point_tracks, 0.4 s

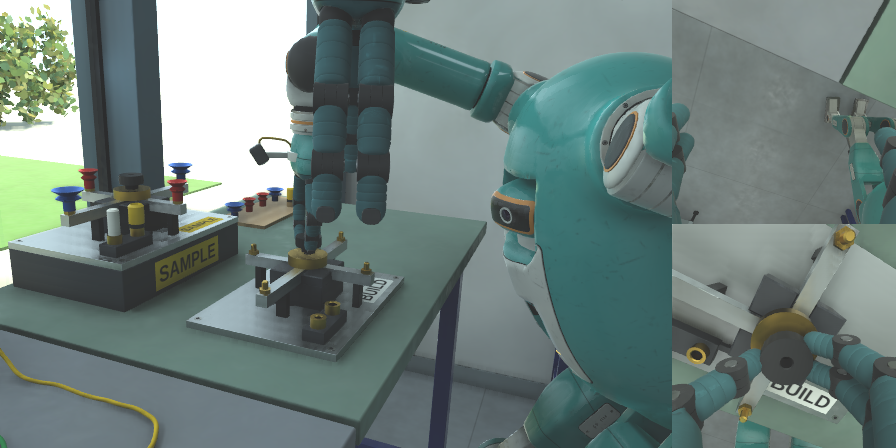R -37 19 806, -4 96 27, -15 -28 95, 26, tips 0 -21 144, 12 22 146, -12 21 146. L 9 -34 365, -3 96 26, 4 -26 96, 126, tips 0 75 145, 12 -74 147, -12 -74 147. Base. Camera 1150, 3 -96 -26
0: (310.8, 151.4, 0.773)
1: (310.1, 241.3, 0.784)
2: (306.8, 231.6, 0.827)
3: (0.000, -0.021, 0.144)
4: (0.012, 0.022, 0.146)
5: (-0.012, 0.021, 0.146)
10: (358.3, -35.3, 0.333)
11: (350.9, 152.5, 0.435)
12: (348.3, 193.1, 0.294)
13: (0.000, 0.075, 0.145)
14: (0.012, -0.074, 0.147)
15: (-0.012, -0.074, 0.147)
base: (0.000, 0.000, 0.000)

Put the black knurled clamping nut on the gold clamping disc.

0: (311.0, 152.1, 0.773)
1: (310.4, 240.3, 0.792)
2: (306.6, 233.7, 0.820)
3: (0.000, -0.010, 0.140)
4: (0.012, 0.012, 0.143)
5: (-0.012, 0.013, 0.144)
